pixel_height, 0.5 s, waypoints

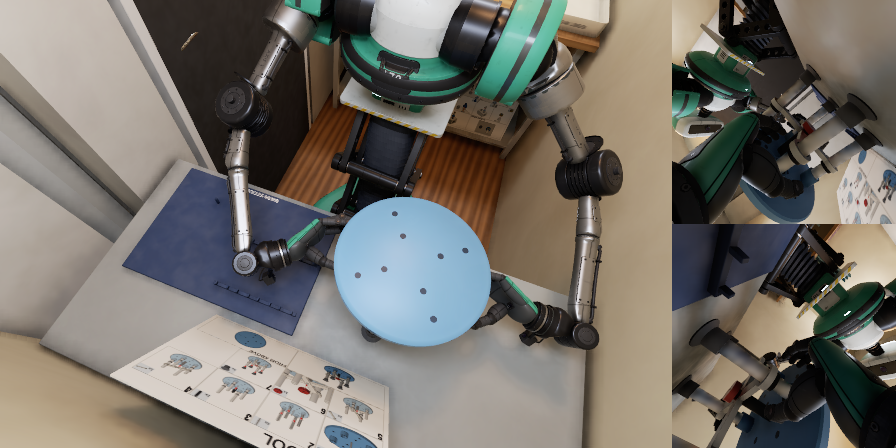R 51 668 276, 96 -1 -29, 29 7 95, 76, tips 15 1 124, 21 92 125, 4 92 125, -12 92 121, -27 91 108. L 264 670 167, -98 -7 -19, 19 -4 -98, 76, tips 15 -2 124, 21 -93 125, 4 -92 125, -12 -93 121, -28 -91 108. Base. Camera 804, 2 89 45, 100 -2 0

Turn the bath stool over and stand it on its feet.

R329233148500500500499t500500500i500500500m500500500r500500500l499503499 L487276143500500500501t500500500i500500500m500500500r500500500l500500500 B500500500
